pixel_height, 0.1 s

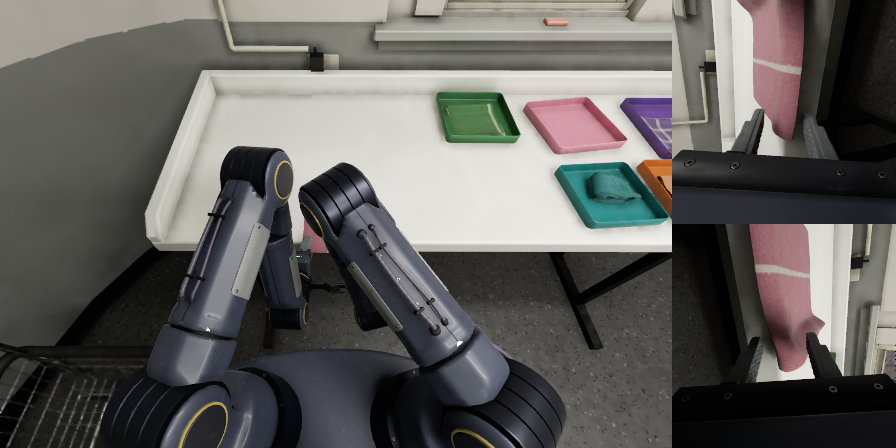R 57 738 422, -10 37 92, 0 -93 37, 49. L -75 745 421, 11 38 92, -1 93 -38, 43. Base. Head 0 56. Camera 749, 0 83 56, 100 0 0

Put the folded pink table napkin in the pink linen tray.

R356244009500500501492 L307245003500500500492 B500500500 E500500
